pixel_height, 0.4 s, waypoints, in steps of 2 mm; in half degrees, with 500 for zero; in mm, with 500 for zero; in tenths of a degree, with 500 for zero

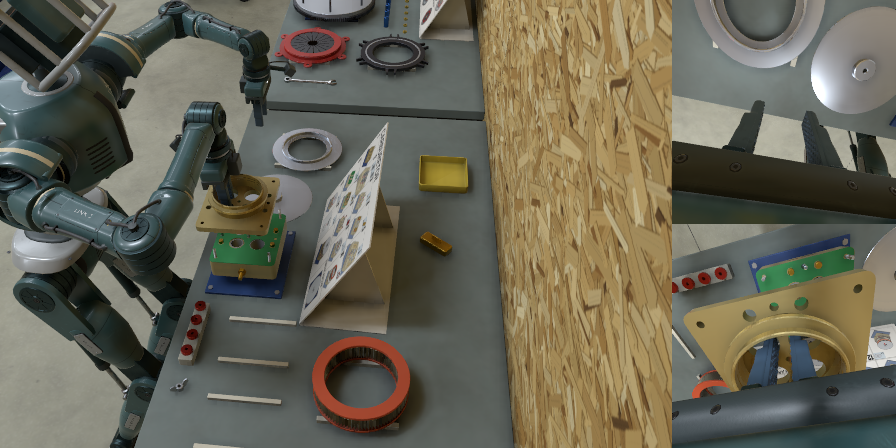R -242 957 1098, 8 100 -1, 10 0 99, 14. L -212 1037 1526, 0 100 0, -11 0 -99, 43. Base. Camera 2019, -1 68 73, 100 1 0

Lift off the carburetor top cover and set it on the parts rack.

R220257521500500499486 L260115491 B500500500
